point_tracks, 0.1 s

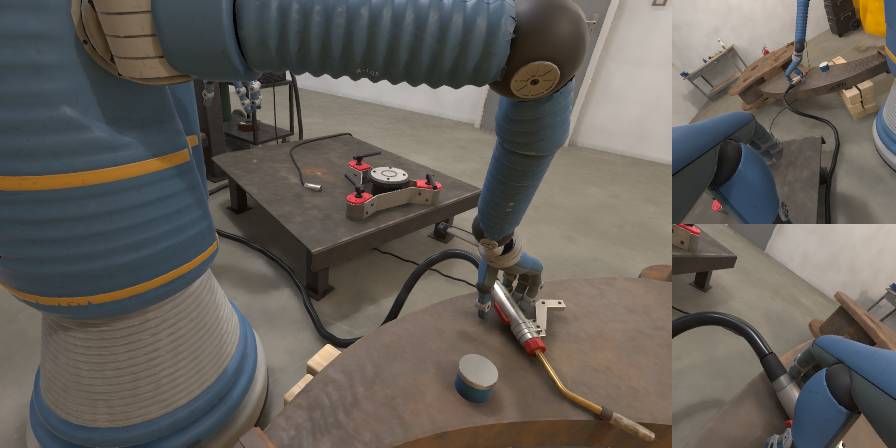R 421 207 987, -1 89 46, 82 -26 51, 76, tips 26 25 198, 37 128 200, 7 125 200, -22 126 194. L -390 -435 1354, -4 87 49, -92 -22 32, 154, tips 26 17 196, 37 -167 198, 7 -168 200, -22 -169 194. Camera 744, 4 -86 -50
0: (504.7, 263.2, 0.931)
1: (483.7, 308.3, 0.962)
2: (505.6, 294.9, 1.011)
3: (0.026, 0.025, 0.198)
4: (0.037, 0.128, 0.200)
5: (0.007, 0.125, 0.200)
6: (-0.022, 0.126, 0.194)
10: (223.6, 67.1, 1.295)
11: (207.6, 99.9, 1.381)
12: (247.6, 105.7, 1.327)
13: (0.026, 0.017, 0.196)
14: (0.037, -0.167, 0.198)
15: (0.007, -0.168, 0.200)
16: (-0.022, -0.169, 0.194)

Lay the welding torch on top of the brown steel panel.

0: (502.2, 262.1, 0.938)
1: (479.4, 306.6, 0.969)
2: (504.2, 293.5, 1.019)
3: (0.026, 0.020, 0.198)
4: (0.037, 0.131, 0.200)
5: (0.007, 0.129, 0.200)
6: (-0.022, 0.131, 0.194)
10: (223.6, 67.0, 1.294)
11: (207.6, 99.9, 1.381)
12: (247.6, 105.6, 1.326)
14: (0.037, -0.167, 0.199)
